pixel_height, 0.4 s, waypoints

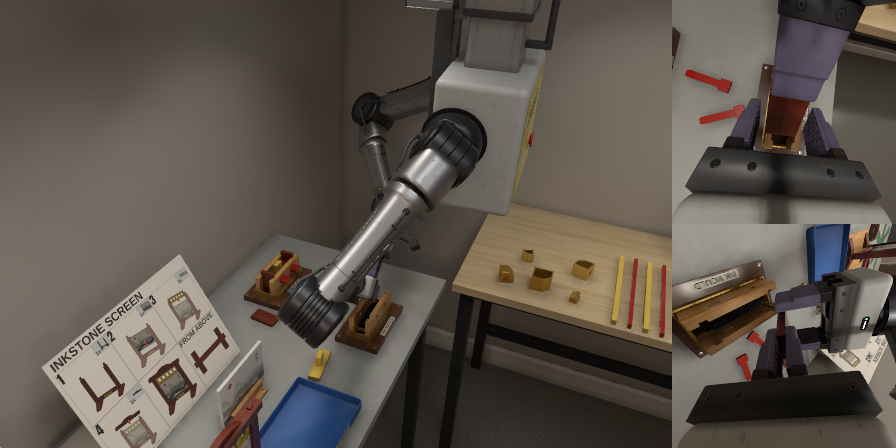R 90 940 1261, -30 71 -64, -31 -71 -64, 9. L 72 970 1226, 30 71 64, 90 0 -43, 55. Base. Camera 1114, 0 53 85, 100 0 0

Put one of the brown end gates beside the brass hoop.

R370270174508500496491 L360287155499499499500 B500500500
